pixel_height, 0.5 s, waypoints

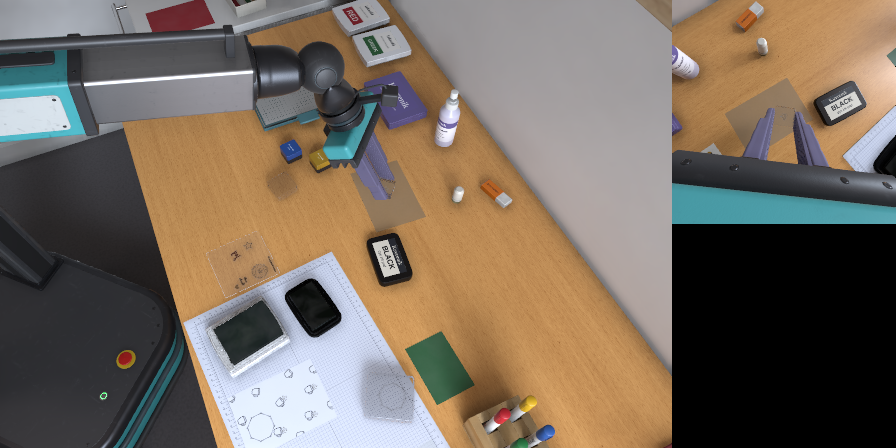R 71 802 566, 39 91 -14, -34 0 -94, 30. Camera 867, -1 86 52, 100 2 0

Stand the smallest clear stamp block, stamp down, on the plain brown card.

R384180051500497500470
